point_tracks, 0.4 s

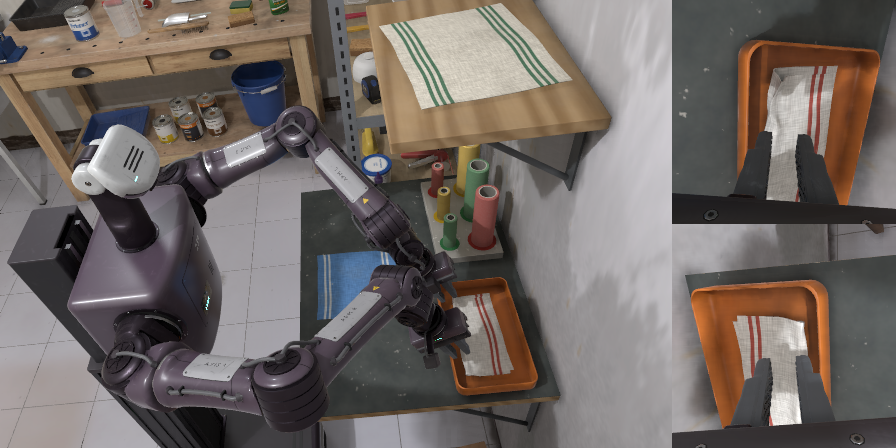R 259 265 1117, 56 55 62, -83 40 39, 18. L 254 161 1217, 55 55 62, 83 -40 -38, 19. Base. Camera 1114, -12 -68 -72
0: (432.6, 324.2, 1.043)
1: (466.3, 346.1, 1.110)
2: (449.6, 351.8, 1.124)
10: (422.0, 266.9, 1.142)
11: (453.4, 290.2, 1.210)
12: (438.1, 296.2, 1.224)
base: (0.000, 0.000, 0.000)

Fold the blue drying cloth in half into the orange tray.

0: (432.0, 320.3, 1.035)
1: (464.2, 343.6, 1.103)
2: (447.2, 349.1, 1.117)
10: (421.4, 263.3, 1.133)
11: (451.5, 287.8, 1.202)
12: (435.8, 293.5, 1.215)
